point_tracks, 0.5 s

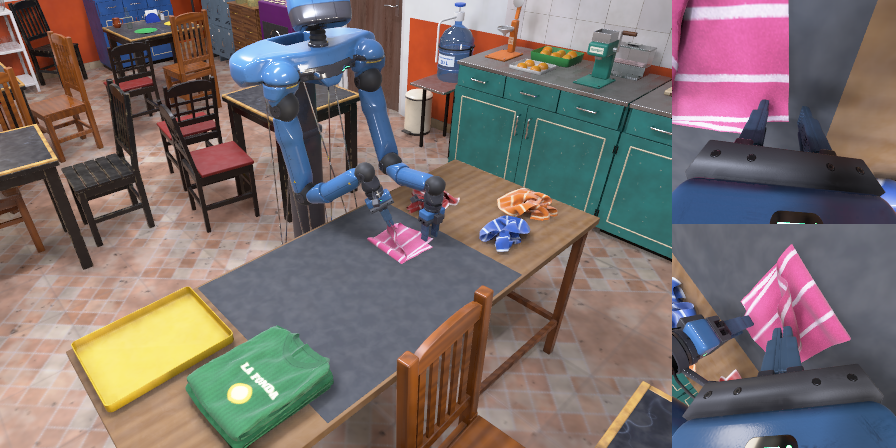R 205 -7 1932, 45 81 38, -89 46 7, 2. L 369 45 2004, 1 84 54, 82 -32 48, 42. Base. Camera 1981, -3 -83 -56
0: (375.6, 195.1, 1.886)
1: (391.3, 219.8, 1.931)
2: (386.2, 222.5, 1.933)
10: (431.4, 208.5, 1.938)
11: (434.1, 231.8, 2.019)
12: (422.6, 237.0, 1.989)
base: (0.000, 0.000, 0.000)

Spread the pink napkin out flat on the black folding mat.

0: (375.8, 195.2, 1.886)
1: (391.8, 219.7, 1.931)
2: (385.9, 222.8, 1.932)
10: (430.6, 209.3, 1.938)
11: (432.2, 233.1, 2.015)
12: (423.1, 237.2, 1.992)
